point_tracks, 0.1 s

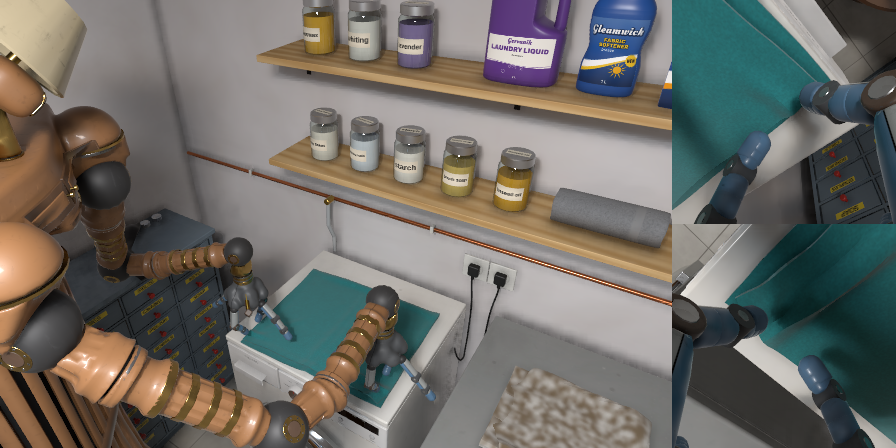R 125 426 1367, 4 84 55, 52 -48 71, 40, tips 0 -30 179, 146 0 157, 0 30 178, -146 0 158. L -266 314 1561, 4 84 55, -52 48 -71, 40, tips 0 30 179, 145 0 158, 0 -30 179, -146 0 158. Camera 2014, -3 -84 -55
0: (380.9, 347.1, 1.302)
1: (375.3, 385.3, 1.346)
2: (385.1, 369.9, 1.389)
3: (0.000, -0.030, 0.179)
4: (0.146, 0.000, 0.157)
5: (0.000, 0.030, 0.178)
6: (-0.146, 0.000, 0.158)
10: (245.4, 293.9, 1.495)
11: (244.4, 328.9, 1.539)
12: (256.6, 316.9, 1.582)
13: (0.000, 0.030, 0.179)
14: (0.145, 0.000, 0.158)
15: (0.000, -0.030, 0.179)
16: (-0.146, 0.000, 0.158)

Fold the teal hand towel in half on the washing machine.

0: (379.6, 346.8, 1.305)
1: (374.1, 384.9, 1.349)
2: (383.9, 369.7, 1.392)
3: (0.000, -0.031, 0.179)
5: (0.000, 0.029, 0.178)
10: (246.1, 293.8, 1.498)
11: (245.0, 328.8, 1.542)
12: (257.2, 316.8, 1.585)
14: (0.146, 0.000, 0.157)
16: (-0.146, 0.000, 0.157)
